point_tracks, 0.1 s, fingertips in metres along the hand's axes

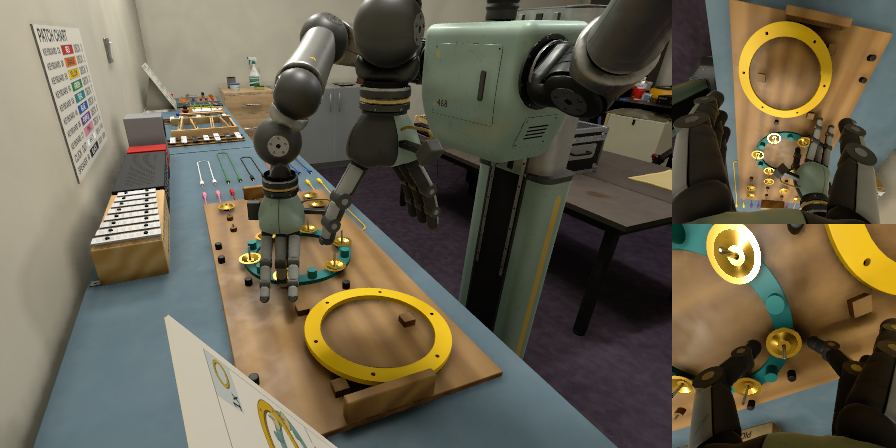R -92 82 713, 0 92 40, 1 40 -92, 54, tips 0 -36 145, 23 102 129, 0 35 147, -23 98 134. L 57 -2 528, 0 90 43, -90 19 -39, 126, tips 0 76 145, 23 -74 147, 0 -74 147, -23 -74 147. Base. Camera 1239, 0 -90 -43
0: (280.9, 206.9, 0.665)
1: (286.6, 258.4, 0.747)
2: (282.3, 278.9, 0.679)
3 thumb: (0.000, -0.036, 0.145)
4 index: (0.023, 0.102, 0.129)
5 middle: (0.000, 0.035, 0.147)
6 ring: (-0.023, 0.098, 0.134)
10: (382.0, 132.2, 0.476)
11: (328.3, 231.9, 0.499)
12: (421.5, 211.6, 0.556)
13 thumb: (0.000, 0.076, 0.145)
14 index: (0.023, -0.074, 0.147)
15 middle: (0.000, -0.074, 0.147)
16 ring: (-0.023, -0.074, 0.147)
base: (0.000, 0.000, 0.000)

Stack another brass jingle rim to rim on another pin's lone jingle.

0: (280.4, 204.2, 0.662)
1: (286.2, 256.1, 0.744)
2: (281.8, 276.6, 0.677)
4 index: (0.023, 0.103, 0.129)
5 middle: (0.000, 0.036, 0.147)
6 ring: (-0.023, 0.102, 0.130)
10: (381.8, 132.2, 0.476)
11: (328.3, 231.9, 0.500)
12: (421.4, 211.6, 0.556)
